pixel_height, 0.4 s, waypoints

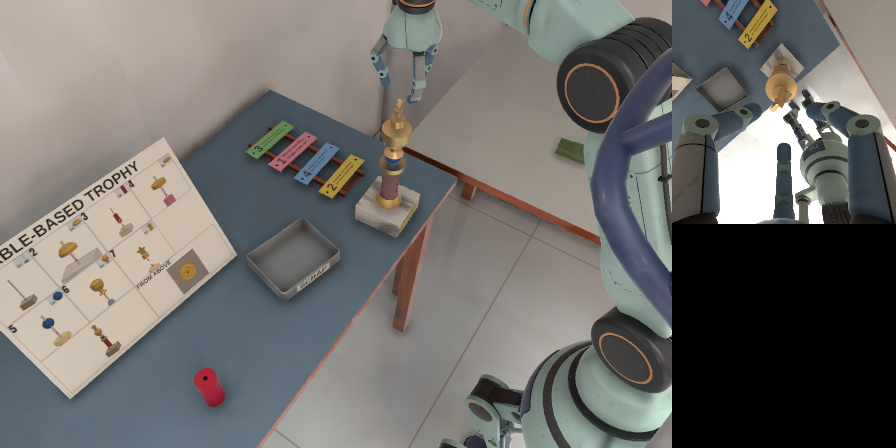R 125 599 776, 1 100 0, 95 -1 -30, 55, tips 0 -36 147, 31 18 147, -31 18 147. Base. Camera 976, 0 79 61, 100 0 0

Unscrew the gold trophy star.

R399088365501524501501t500500500i500500500m500500500 B500500500
